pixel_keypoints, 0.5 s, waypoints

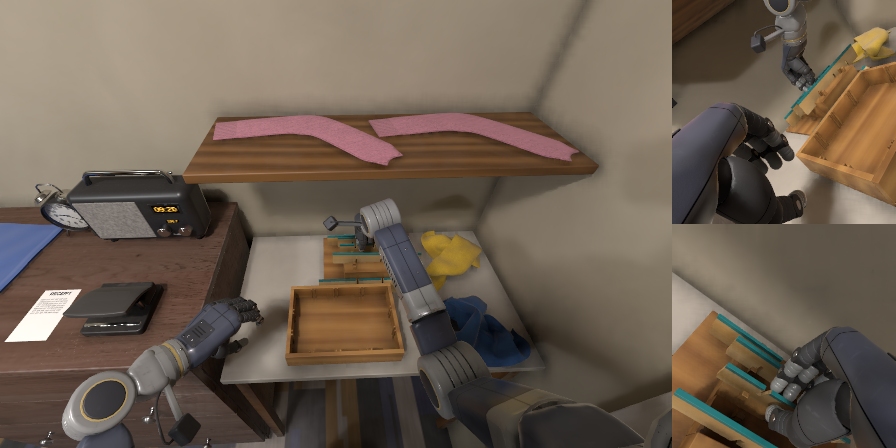R 71 57 792, 0 71 70, -4 -70 71, 11, tips 15 34 124, 21 60 125, 4 60 125, -12 59 122, -28 62 109. L -170 211 551, 27 36 89, -50 84 -19, 29, tips 15 -25 124, 21 -69 125, 4 -69 125, -12 -70 122, -28 -72 109. Base. Head -3 44. Camera 1473, 0 -71 -70

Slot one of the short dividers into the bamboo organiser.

R527481501525533505523524496t500507500i500491500m500496499r500496499l501492500 L372657500405678499421639501t500500500i500500500m500500500r500500500l500500500 B500500500
